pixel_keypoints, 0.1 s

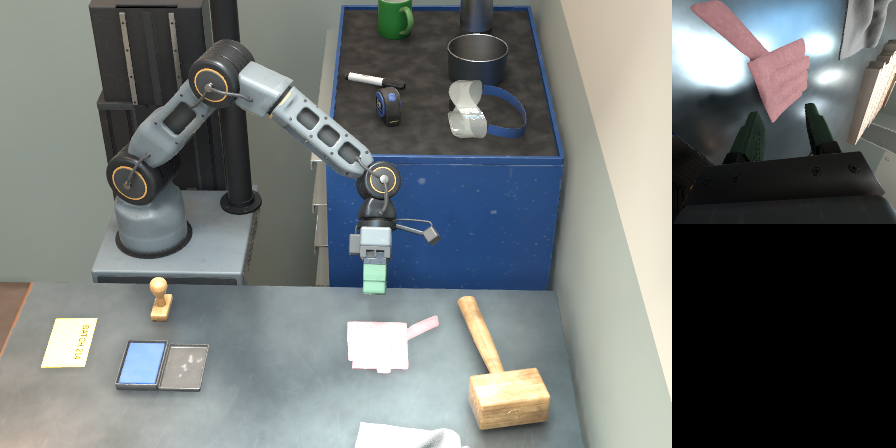R 69 113 1900, -4 99 -9, -7 -10 -99, 49. Camera 2098, -2 -80 -59

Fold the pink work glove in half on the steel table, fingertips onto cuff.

R530467491528570500526565481
